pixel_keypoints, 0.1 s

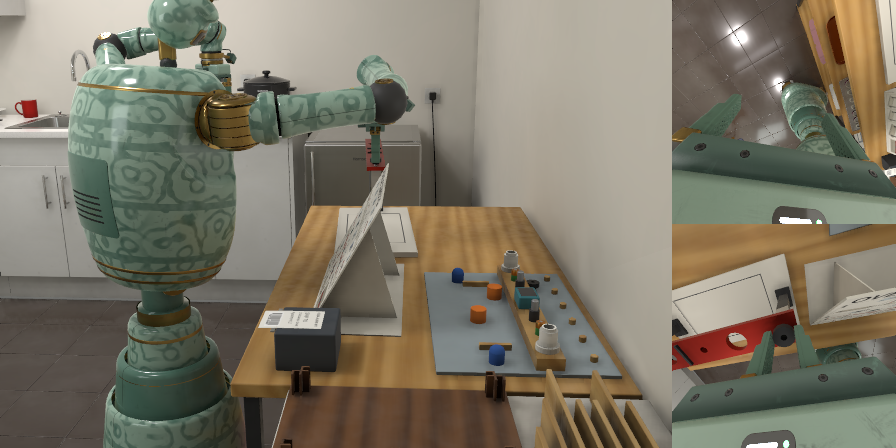R 102 -173 1781, 2 96 29, -7 29 -96, 28. L -349 -339 2006, 2 96 28, 71 19 -68, 110. Base. Camera 609, -2 -96 -28

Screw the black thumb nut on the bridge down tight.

R538332501541401492536403509 L376261500
